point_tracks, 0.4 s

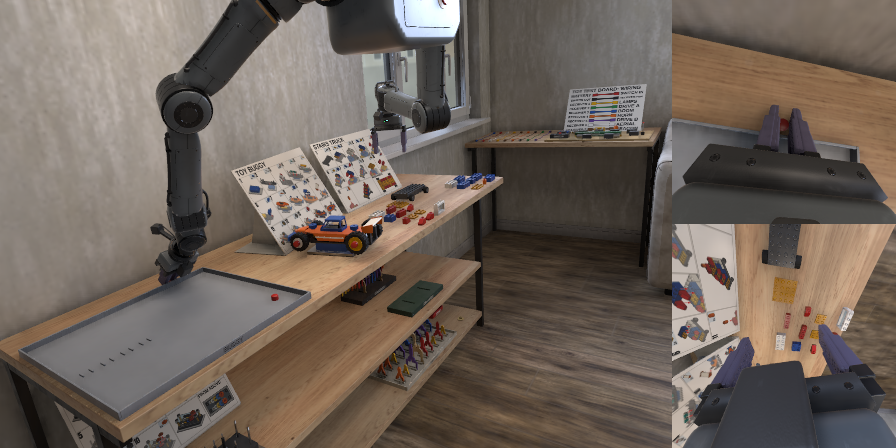R 200 -275 1762, 11 95 29, 95 -1 -31, 94. L -463 150 1312, -49 61 63, 59 -30 75, 17. Base. Camera 1250, -11 -95 -29
0: (386.6, 115.5, 1.728)
1: (374.1, 149.5, 1.780)
2: (404.4, 147.5, 1.744)
10: (179.0, 252.8, 1.236)
11: (172.2, 275.0, 1.325)
12: (160.7, 280.2, 1.298)
base: (0.000, 0.000, 0.000)

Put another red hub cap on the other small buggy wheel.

10: (175.9, 243.8, 1.225)
11: (167.2, 268.2, 1.309)
12: (158.6, 272.0, 1.287)
